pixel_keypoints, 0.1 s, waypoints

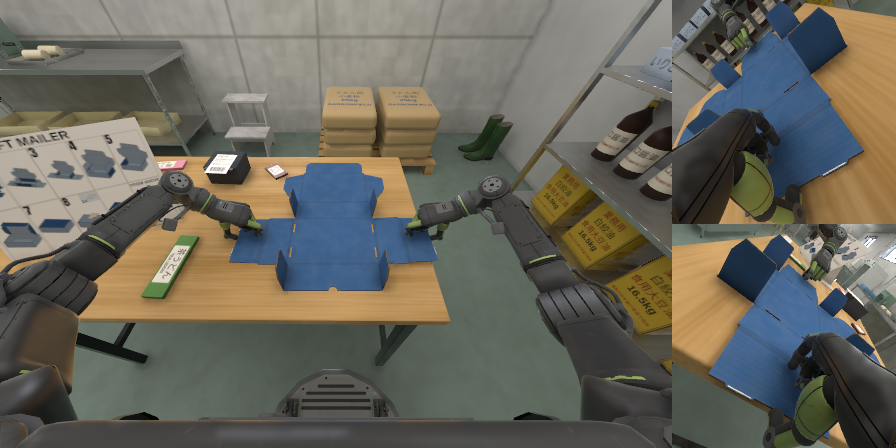R 248 42 670, -21 65 73, -98 -16 -14, 34, tips 17 12 108, 16 78 107, 7 44 74, -10 40 66, -22 40 59. L -263 41 671, 13 66 74, -99 9 10, 34, tips 17 -12 109, 16 -78 108, 7 -44 74, -10 -40 66, -22 -39 59. Base. Head 0 49. Camera 536, 0 -66 -75

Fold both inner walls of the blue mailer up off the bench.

R602473485586517485574514489t499505498i500500500m500500500r500501499l500500499 L392473486406517486418515488t498493497i500500500m500500500r500500500l500500500 B500499500 E502499
